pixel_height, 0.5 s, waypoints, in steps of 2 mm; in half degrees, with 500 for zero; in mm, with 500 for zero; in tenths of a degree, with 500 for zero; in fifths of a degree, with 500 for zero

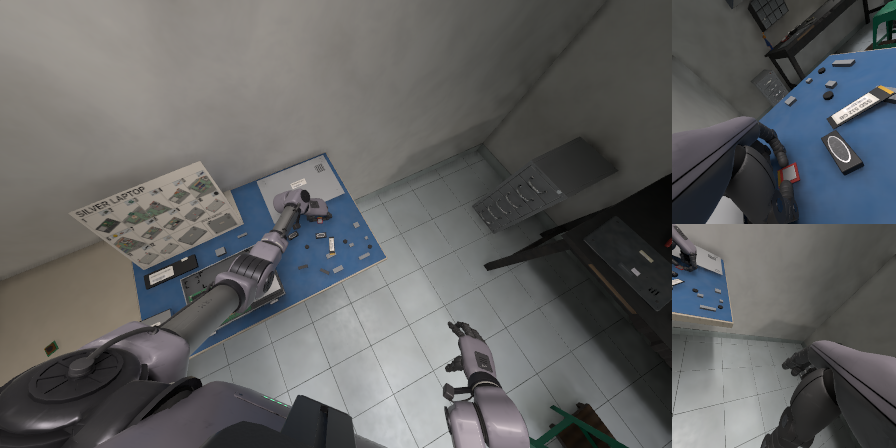R 335 733 -96, 0 100 0, 32 0 95, 96, tips 15 -12 123, 26 105 124, 5 106 125, -16 106 122, -40 102 103. L -67 906 374, 2 100 1, -96 2 -27, 8, tips 16 -28 109, 22 -59 110, 5 -43 71, -11 -40 63, -27 -38 57. Base. Head 19 69. Camera 1709, 0 93 36, 100 0 0

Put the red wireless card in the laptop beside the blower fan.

R451346488 L319216416500500500492t500495498i499504498m500500494r500499496l500499496 B500500500
